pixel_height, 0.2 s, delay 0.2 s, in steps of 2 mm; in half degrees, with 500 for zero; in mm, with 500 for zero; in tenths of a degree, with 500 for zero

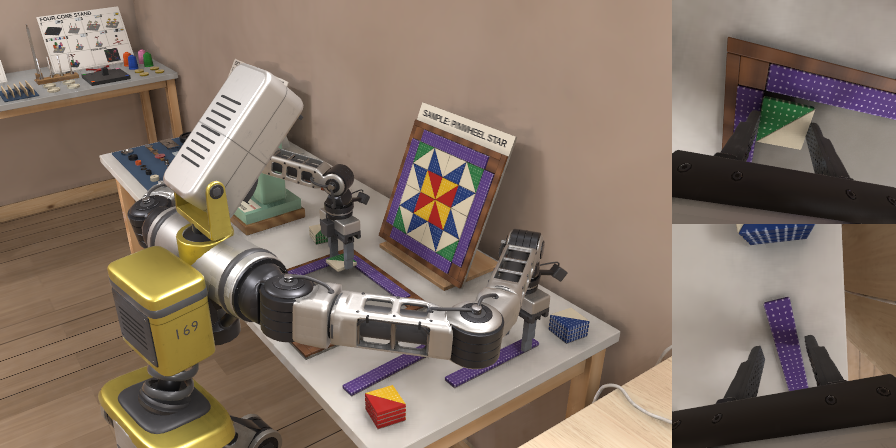R 325 844 1106, 0 100 0, 53 0 -85, 49. L -23 839 1435, 0 100 0, 53 0 -85, 55. Base. Camera 1658, -2 46 89, 100 4 0

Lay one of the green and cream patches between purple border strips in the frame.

R515337406500499500495 L340258409500500499494 B500500500
